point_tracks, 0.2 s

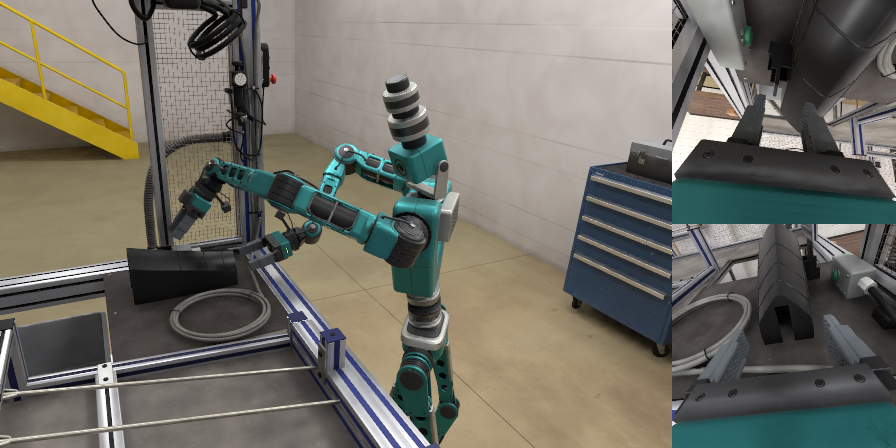R -259 99 1489, -88 36 -32, -44 -34 83, 94. L -451 20 1427, -58 81 1, 43 32 -84, 45. Camera 702, 3 -93 -37
0: (284.2, 241.8, 1.527)
1: (252.9, 264.7, 1.442)
2: (241.6, 249.3, 1.537)
10: (200.0, 195.6, 1.426)
11: (177.3, 234.1, 1.400)
12: (173.4, 226.3, 1.455)

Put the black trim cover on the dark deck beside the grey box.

0: (291.7, 231.9, 1.526)
1: (260.8, 254.2, 1.441)
2: (249.0, 239.4, 1.536)
10: (201.5, 185.8, 1.391)
11: (178.7, 225.8, 1.361)
12: (174.0, 216.9, 1.425)
